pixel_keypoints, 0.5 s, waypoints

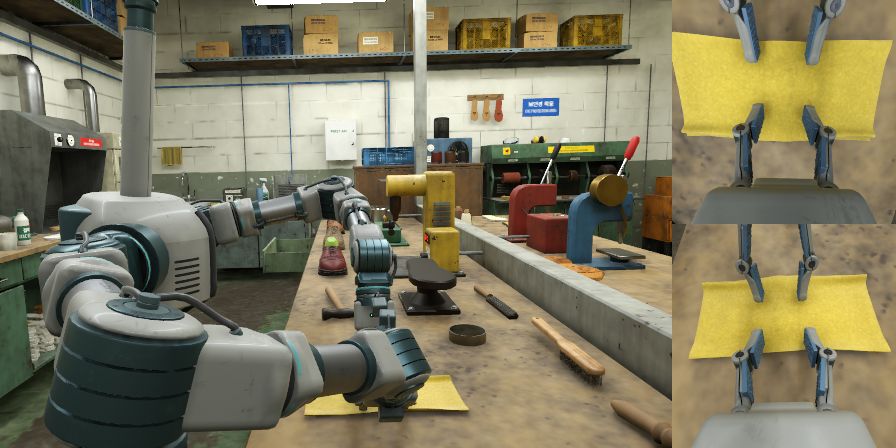R 76 281 747, 2 53 85, 100 -2 -1, 52. L 72 272 825, 3 97 -24, -100 3 2, 52. Base. Camera 1242, -3 -99 -12

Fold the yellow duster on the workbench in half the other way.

R554730499527759499568758499 L539623500522727499560726500 B500500500
